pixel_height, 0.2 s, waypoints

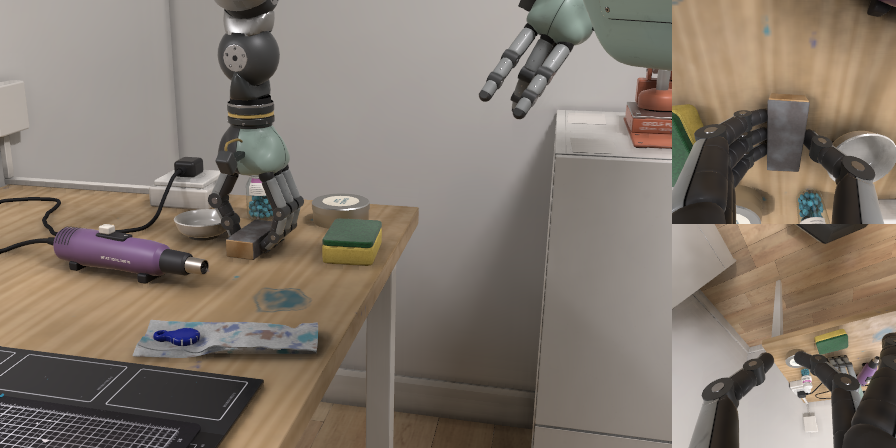R 243 170 1054, -32 93 19, -50 1 -87, 23, tips 0 -21 145, 23 102 129, 0 19 147, -23 103 129. L -109 344 1034, 0 100 1, -94 0 35, 36, tips 0 29 145, 23 -25 146, 0 -25 147, -23 -24 147. Camera 366, 0 31 95, 100 1 0

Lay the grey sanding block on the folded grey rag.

R525097196500500500499t500500500i500500500m500500500r500500500 L255232022500500500484t500485496i500506498m500505498r500507498
